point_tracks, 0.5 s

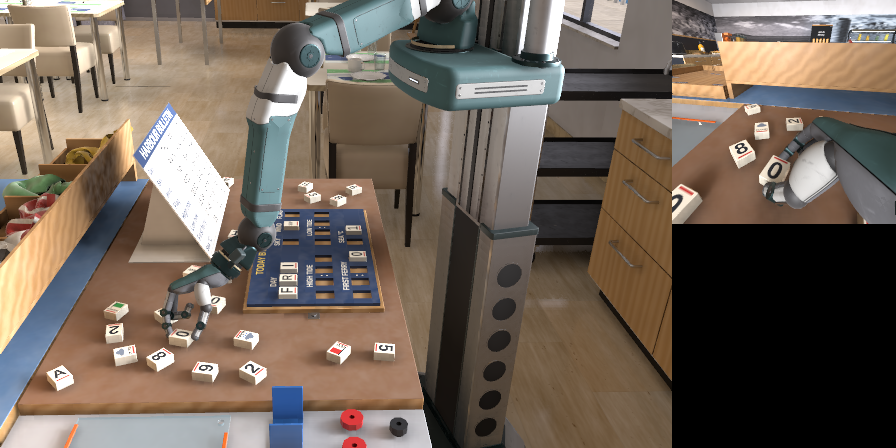R -293 205 1217, -11 97 -22, -99 -8 13, 22, tips 15 20 124, 15 70 125, 7 44 69. Base. Camera 1540, 2 -90 -44
0: (191.0, 268.5, 1.243)
1: (191.2, 331.9, 1.214)
2: (170.3, 329.6, 1.219)
3: (0.015, 0.020, 0.124)
4: (0.015, 0.070, 0.125)
5: (0.007, 0.044, 0.069)
base: (0.000, 0.000, 0.000)

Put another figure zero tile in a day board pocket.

0: (197.9, 248.7, 1.229)
1: (196.0, 312.2, 1.205)
2: (182.3, 310.8, 1.207)
3: (0.016, 0.024, 0.124)
4: (0.016, 0.065, 0.124)
5: (0.007, 0.044, 0.068)
